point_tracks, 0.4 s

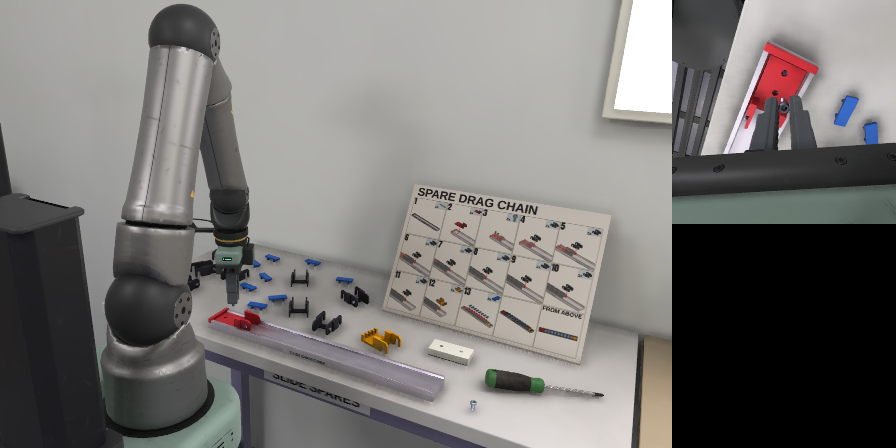R -216 151 1190, -2 95 32, -2 -32 95, 10. Base. Camera 603, 2 -95 -32
0: (230.3, 241.5, 1.152)
1: (231.2, 298.2, 1.176)
2: (233.3, 291.9, 1.204)
base: (0.000, 0.000, 0.000)

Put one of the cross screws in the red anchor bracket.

0: (222.3, 252.7, 1.161)
1: (223.4, 308.2, 1.188)
2: (225.5, 302.3, 1.213)
